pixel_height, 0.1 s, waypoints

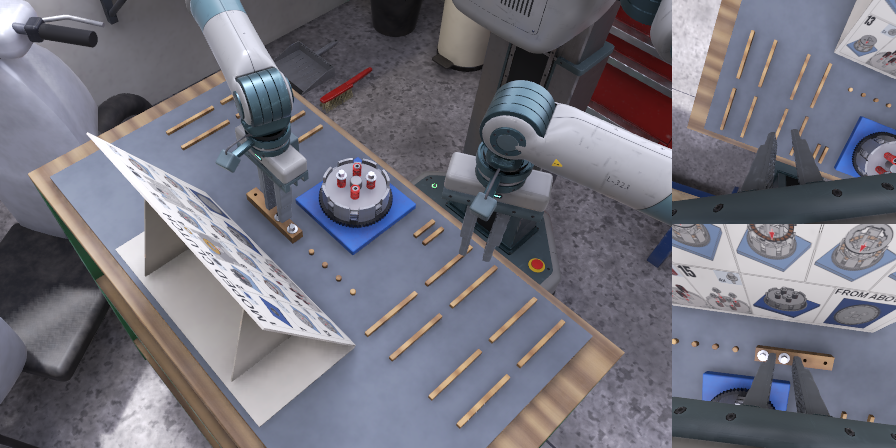R -106 850 660, 0 100 1, -65 0 76, 26. L 204 749 506, 0 100 0, -95 0 32, 24. Camera 909, 0 81 59, 100 1 0

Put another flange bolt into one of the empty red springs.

R278212047500501500500 L476247160
